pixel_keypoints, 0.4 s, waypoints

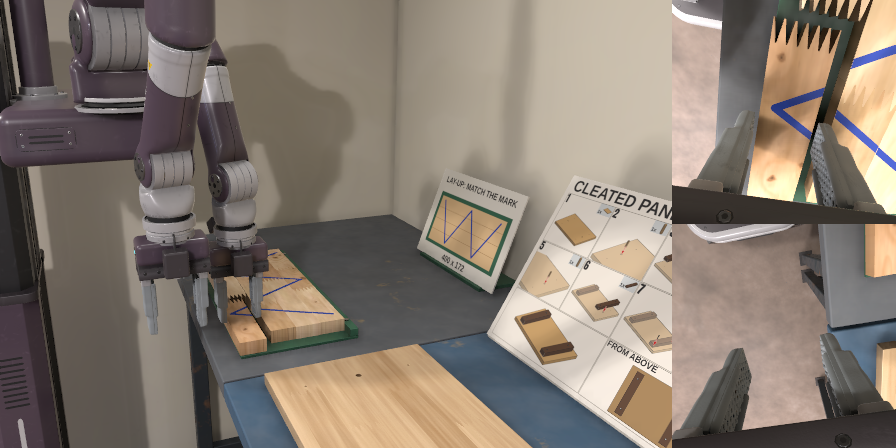R -225 135 880, 0 96 29, 93 -11 36, 57. L -164 147 1053, 0 96 28, 93 -10 35, 47. Base. Camera 477, 0 -96 -28

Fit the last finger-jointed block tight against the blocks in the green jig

R335520500314647500369633500 L400525498422620498384629498 B500500500
